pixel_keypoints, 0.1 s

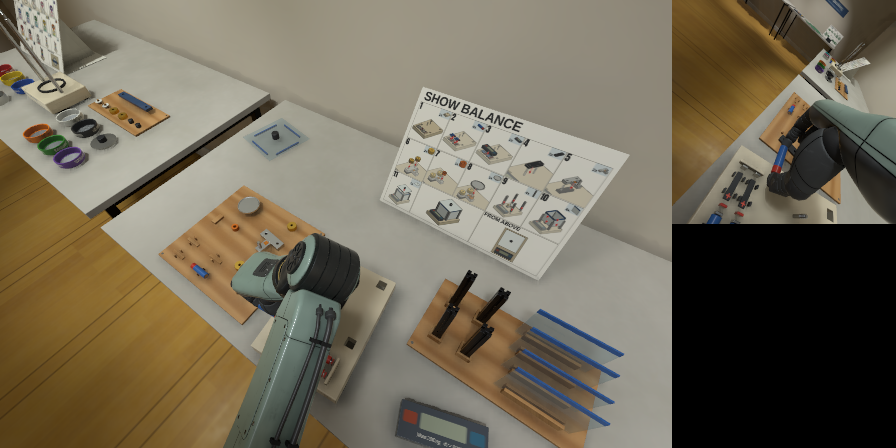R -123 157 594, 3 60 80, -86 -40 33, 29, tips 20 23 148, 20 89 149, 8 54 76, -14 52 68. Base. Camera 661, -3 -61 -79

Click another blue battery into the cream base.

R431597485452647491437633483t501507499i501494499m500499501r500500500
